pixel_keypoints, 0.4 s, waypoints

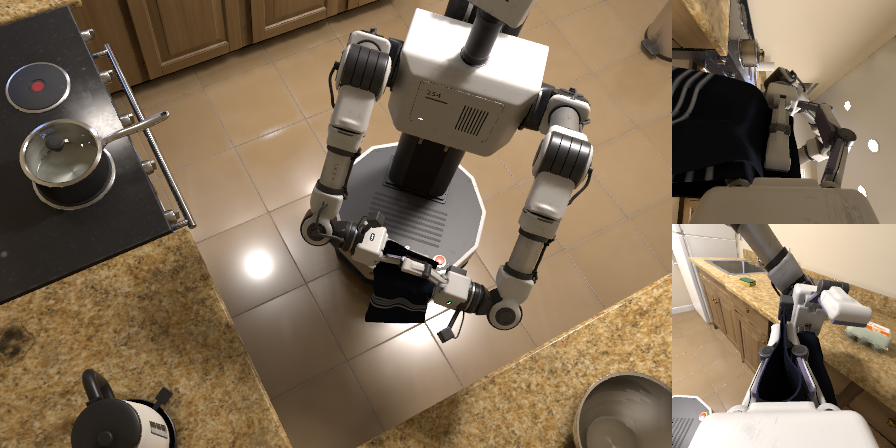R 170 78 1304, 94 34 2, -27 77 -57, 2. L 129 97 1281, -94 -34 -2, 16 -39 -91, 76. Camera 2317, 8 -42 -91

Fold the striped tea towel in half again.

R531512511586537510585545512 L619601500
